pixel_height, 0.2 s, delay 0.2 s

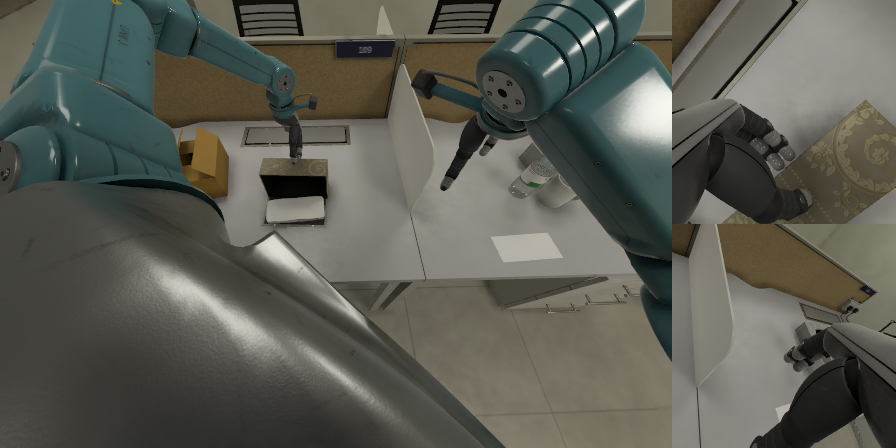R 217 275 281, 0 100 0, 69 0 73, 96, tips 15 -12 123, 21 106 124, 4 106 125. L -125 492 525, -2 82 -58, -2 -58 -82, 33, tips 15 -23 124, 21 -71 125, 4 -71 125. Camera 609, 0 86 51, 100 0 0

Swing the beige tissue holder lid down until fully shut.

R463163334 L294158121506500499499t500499500i500501500m500501500
